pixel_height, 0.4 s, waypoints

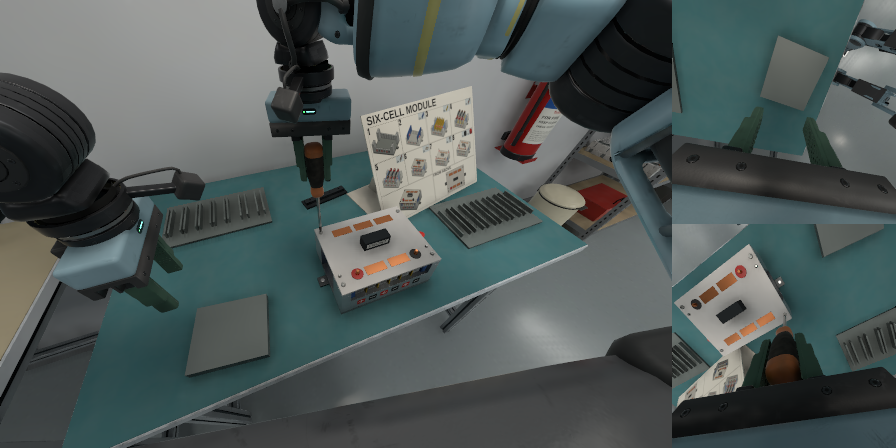R -35 222 329, 1 100 -3, -100 1 -6, 29. L -232 284 152, 0 100 -1, 35 -1 -94, 52. Base. Head -9 47. Camera 477, 0 73 68, 100 0 0

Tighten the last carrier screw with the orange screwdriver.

R316171254500393501471 L168282192 B500500500
